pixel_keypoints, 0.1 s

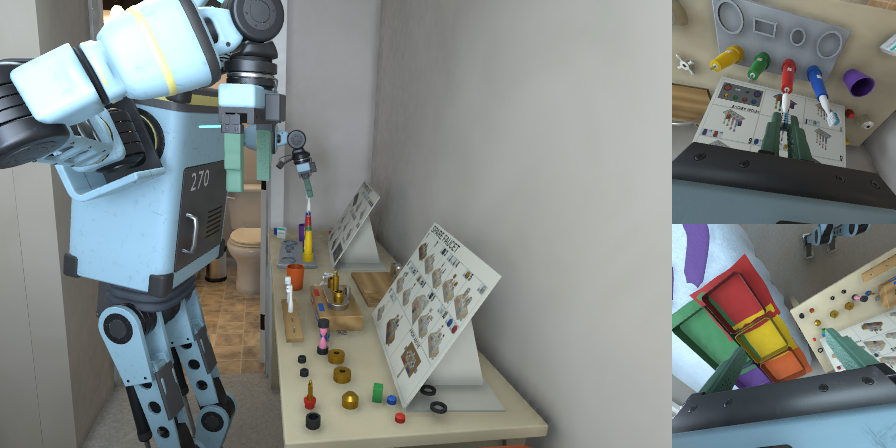R -119 -65 647, -4 97 22, 15 -21 96, 110. L -98 -114 1754, 22 95 23, -7 -22 97, 11. Base. Camera 1317, 4 -97 -22

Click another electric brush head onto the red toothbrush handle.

R415295500 L466409500473456497473457504 B500500500
